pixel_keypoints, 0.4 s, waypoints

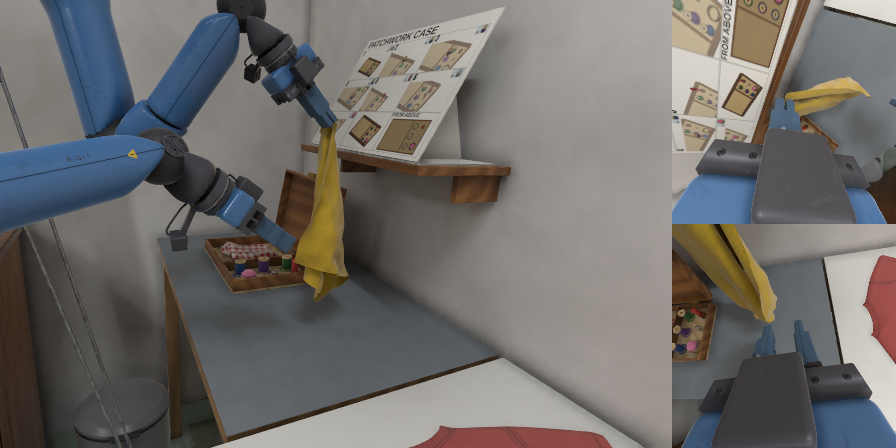R -92 25 673, 64 51 57, 54 23 -81, 30. L -18 -191 743, 57 66 49, -58 75 -32, 2. Base. Camera 420, 6 -97 -24

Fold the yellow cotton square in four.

R392477593444526568452539566 L448259501487347502492338499 B500500500
